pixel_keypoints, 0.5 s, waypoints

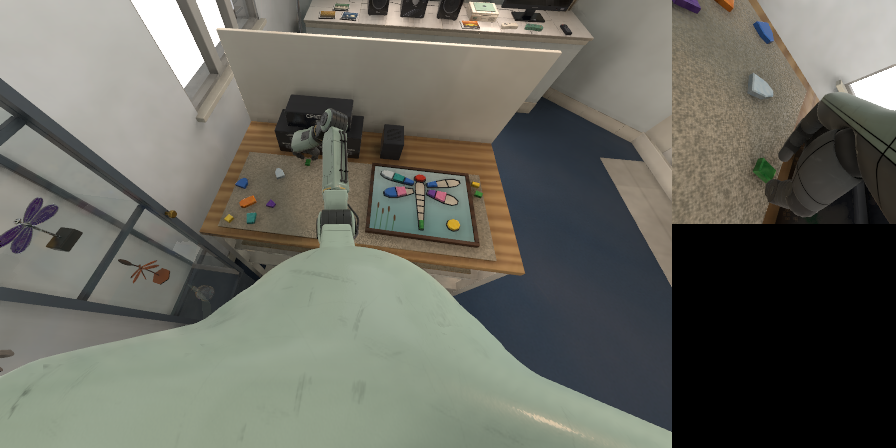R -118 -280 935, 5 14 99, -99 -13 7, 15, tips 20 33 148, 21 80 150, 8 53 90, -13 49 80. Camera 747, 0 -47 -88

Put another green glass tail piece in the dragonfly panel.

R465385526473405524468404523t500507501i501493501m500500500r500500500
